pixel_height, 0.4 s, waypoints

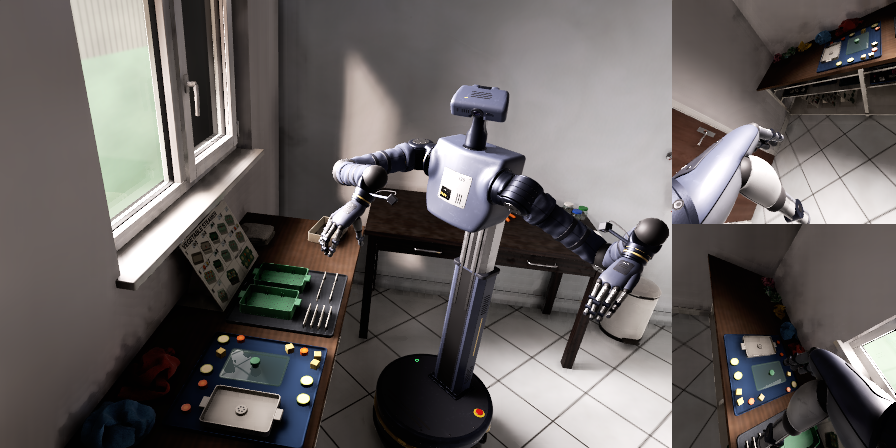R 63 691 1209, 0 100 0, -81 0 -58, 96, tips 15 -12 123, 21 106 124, 4 106 125, -13 107 122, -28 104 102. L 730 712 1003, 0 100 0, 81 0 59, 96, tips 15 12 123, 21 -106 124, 4 -106 125, -13 -107 122, -28 -104 102. Base. Camera 1119, 2 45 89, 100 -5 0

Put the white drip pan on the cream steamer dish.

R344246429500500500500 L600304407500500500500 B615500499
